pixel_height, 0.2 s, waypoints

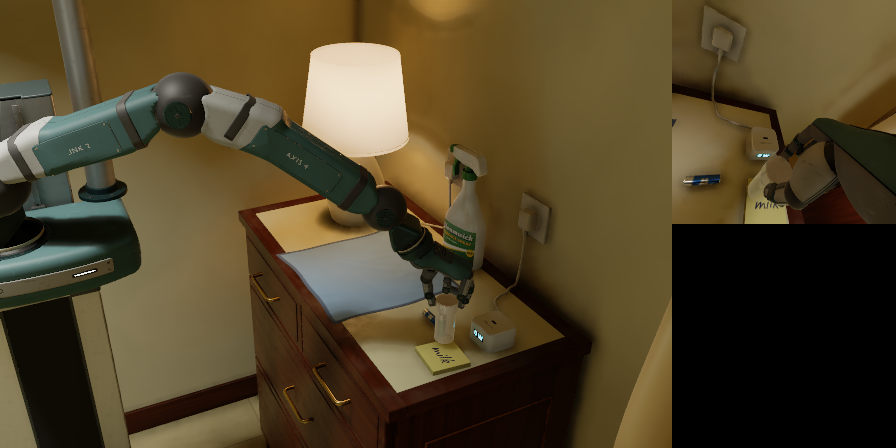R 197 718 1044, 4 99 16, 98 0 -20, 22, tips 14 21 124, 16 71 125, 7 45 63. Camera 828, 0 47 88, 100 1 0

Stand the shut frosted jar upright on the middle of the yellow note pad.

R445310105500503501485t502520495i502481495m500500500
